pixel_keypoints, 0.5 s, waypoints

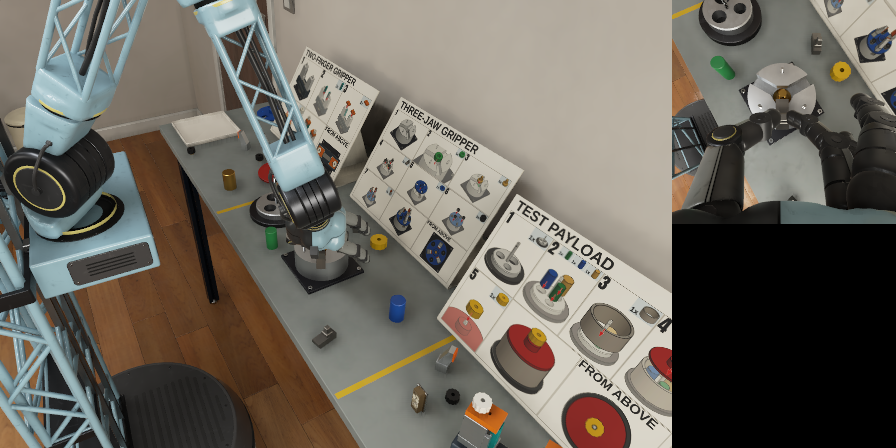R -32 39 1057, 4 30 95, 100 3 -5, 4, tips 0 -16 175, 30 95 176, 0 11 178, -30 95 176. Camera 784, 0 -79 -61

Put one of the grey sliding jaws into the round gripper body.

R481505503481529503488529503t500517492i500500500m500472485r500501500
